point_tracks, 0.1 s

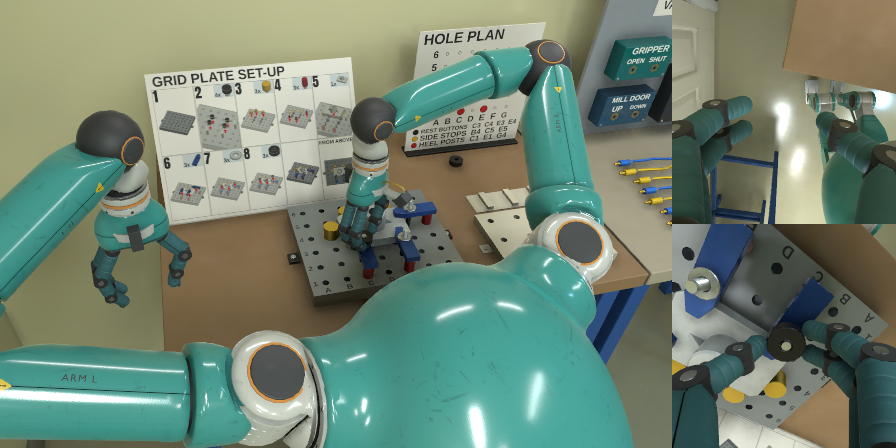R 52 18 1050, -3 76 65, -60 51 -62, 29, tips 0 -23 145, 12 23 147, -12 23 147. L -264 85 810, -4 76 65, 92 -24 33, 54, tips 0 36 145, 12 -34 146, -12 -35 146. Base. Camera 787, 3 -76 -65
0: (367.9, 179.5, 0.973)
1: (371.3, 226.3, 1.065)
2: (356.0, 240.1, 1.035)
3: (0.000, -0.023, 0.145)
4: (0.012, 0.023, 0.147)
5: (-0.012, 0.023, 0.147)
10: (129.5, 218.3, 0.732)
11: (172.8, 276.8, 0.822)
12: (119.0, 291.0, 0.798)
13: (0.000, 0.036, 0.145)
14: (0.012, -0.034, 0.146)
15: (-0.012, -0.035, 0.146)
base: (0.000, 0.000, 0.000)

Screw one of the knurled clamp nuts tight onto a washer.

0: (367.9, 179.6, 0.972)
1: (366.0, 223.9, 1.070)
2: (361.5, 242.7, 1.031)
3: (0.000, -0.024, 0.145)
4: (0.012, 0.025, 0.147)
5: (-0.012, 0.025, 0.147)
10: (129.4, 218.4, 0.732)
11: (172.8, 276.9, 0.822)
12: (118.7, 291.2, 0.798)
13: (0.000, 0.037, 0.145)
15: (-0.012, -0.036, 0.146)
